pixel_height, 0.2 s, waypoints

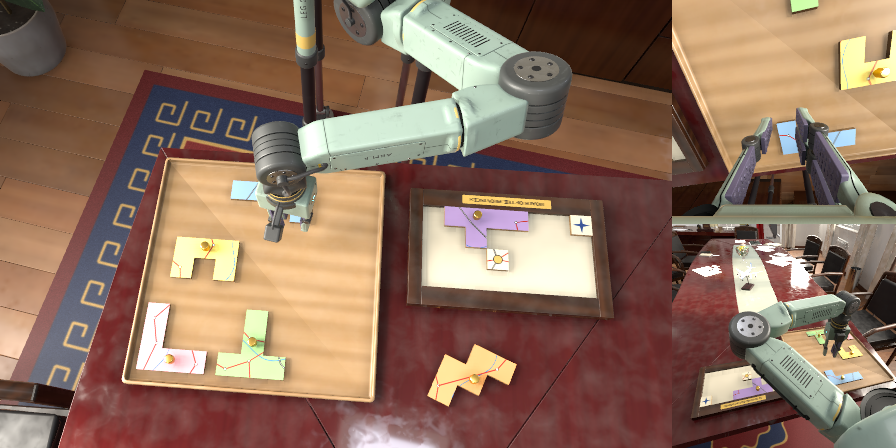R -75 942 369, 1 100 0, -97 1 26, 30. Base. Camera 1050, 0 93 36, 100 0 0

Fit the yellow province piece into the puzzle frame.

R261223107500503501501 B500500500
